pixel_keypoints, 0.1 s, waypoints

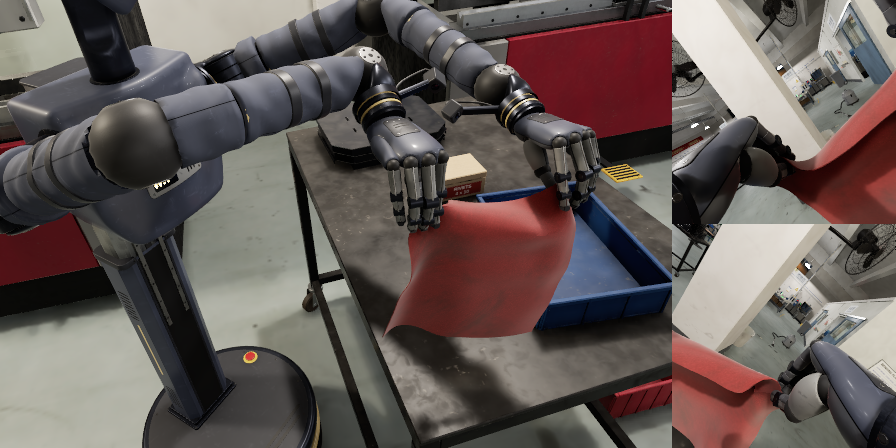R 120 -7 616, 19 96 21, 33 14 -93, 0, tips 17 32 123, 19 47 124, 4 45 125, -12 47 122, -27 49 109. L 318 -33 679, 24 97 -1, -24 7 97, 0, tips 16 -39 125, 23 -52 126, 3 -47 126, -13 -47 121, -27 -49 110. Camera 1616, -8 -79 -61

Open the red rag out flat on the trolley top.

R580352491588493498599497491t499513496i500490497m500497498r500500500l500501500 L714330474727460485737458484t501477491i497514494m501506496r500500500l500500500
